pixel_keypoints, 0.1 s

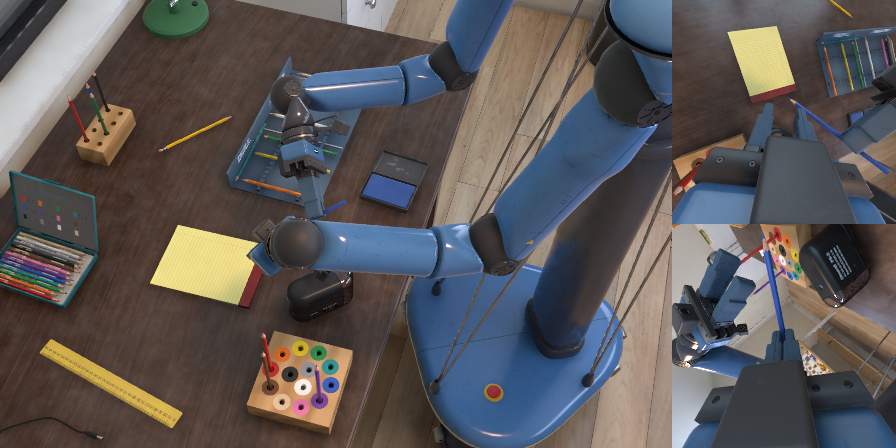R -37 -22 1414, 21 96 -17, 32 9 94, 6. L -123 40 1385, -30 5 95, 68 -69 25, 32. Base. Camera 1357, -2 -58 -82

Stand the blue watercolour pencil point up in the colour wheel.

R463381514475474521476476518 L436526503435506502419541507 B500500500
